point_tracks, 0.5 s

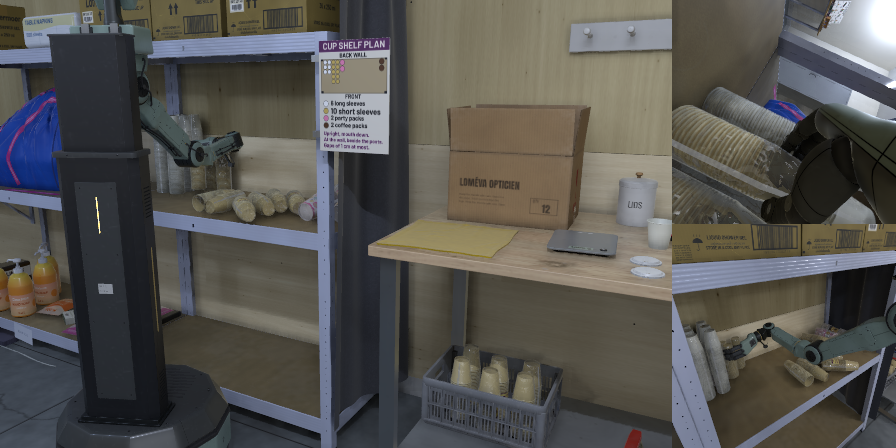R -644 -317 2751, -39 5 92, -91 11 -39, 56, tips 19 18 149, 27 95 150, 5 91 150, -16 88 145. Base. Camera 1326, -1 -97 -23
0: (200.7, 150.3, 2.641)
1: (204.2, 154.0, 2.766)
2: (187.7, 155.1, 2.736)
3: (0.019, 0.018, 0.149)
4: (0.027, 0.095, 0.150)
5: (0.005, 0.091, 0.150)
6: (-0.016, 0.088, 0.145)
base: (0.000, 0.000, 0.000)

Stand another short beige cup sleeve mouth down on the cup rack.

0: (201.1, 151.2, 2.650)
1: (203.1, 155.4, 2.772)
2: (189.8, 156.3, 2.748)
3: (0.020, 0.059, 0.138)
4: (0.027, 0.070, 0.146)
5: (0.006, 0.077, 0.146)
6: (-0.016, 0.083, 0.144)
